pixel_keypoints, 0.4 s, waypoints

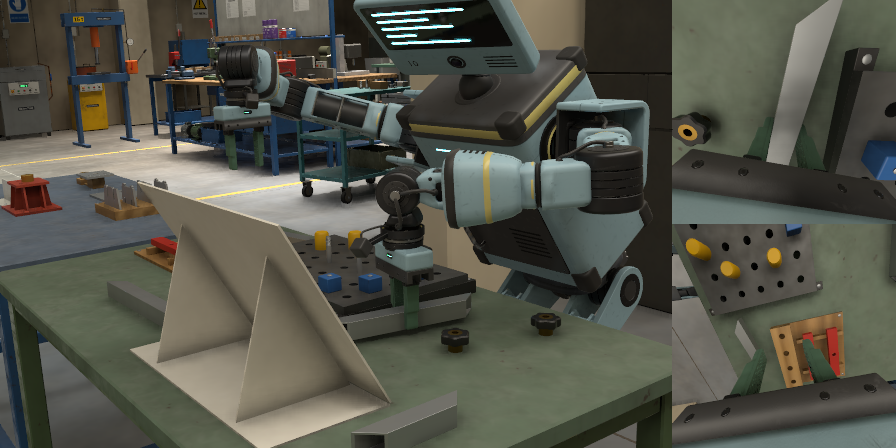R -190 -130 1726, 5 97 22, -82 17 -55, 51. L 111 151 1315, 5 97 22, -39 -18 90, 30. Base. Camera 465, -5 -97 -22

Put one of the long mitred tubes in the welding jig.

R405322500424404500395410500 L563460490563567480568572500
